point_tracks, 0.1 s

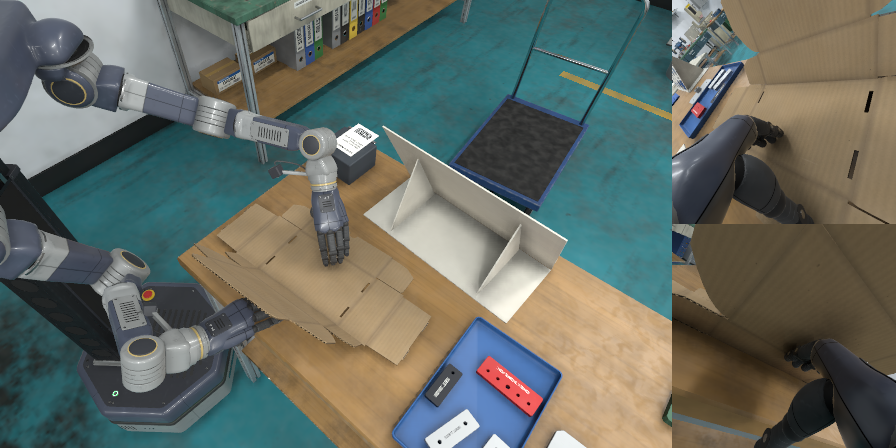R -161 200 878, 39 31 87, 70 -71 -6, 96, tips 15 -12 123, 21 106 124, 3 106 126, -13 107 122, -28 104 102. L -30 42 1033, 1 63 77, -20 -76 62, 96, tips 15 12 123, 21 -106 124, 4 -106 126, -13 -107 122, -28 -104 102. Base. Camera 1708, 0 -61 -79
0: (219.3, 313.3, 0.773)
1: (236.4, 340.6, 0.881)
2: (275.5, 300.9, 0.874)
3: (0.015, -0.012, 0.123)
4: (0.021, 0.106, 0.124)
5: (0.003, 0.106, 0.126)
6: (-0.013, 0.107, 0.122)
7: (-0.028, 0.104, 0.102)
10: (321.0, 207.6, 0.940)
11: (318.4, 222.3, 1.069)
12: (327.3, 260.2, 0.997)
13: (0.015, 0.012, 0.123)
14: (0.021, -0.106, 0.124)
15: (0.004, -0.106, 0.126)
16: (-0.013, -0.107, 0.122)
17: (-0.028, -0.104, 0.102)
base: (0.000, 0.000, 0.000)

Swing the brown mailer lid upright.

0: (228.4, 301.3, 0.780)
1: (238.8, 333.5, 0.883)
2: (279.7, 293.9, 0.887)
5: (0.005, 0.108, 0.125)
10: (321.4, 209.7, 0.943)
11: (318.3, 223.2, 1.073)
12: (327.3, 261.5, 1.002)
15: (0.003, -0.110, 0.126)
